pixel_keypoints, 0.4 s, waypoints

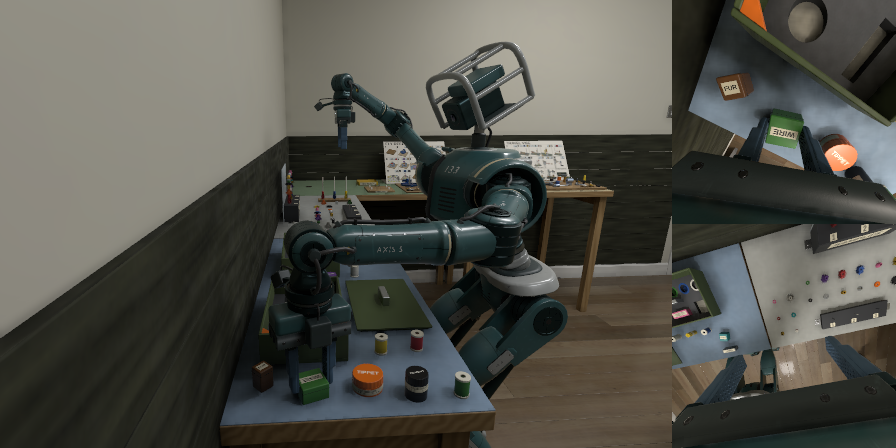R 23 -284 1385, 0 97 26, -7 -26 96, 110. L -37 232 581, 0 97 25, 92 -10 38, 42. Base. Camera 400, 0 -97 -26

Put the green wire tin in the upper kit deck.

R505329500 L473616499489719495459732503
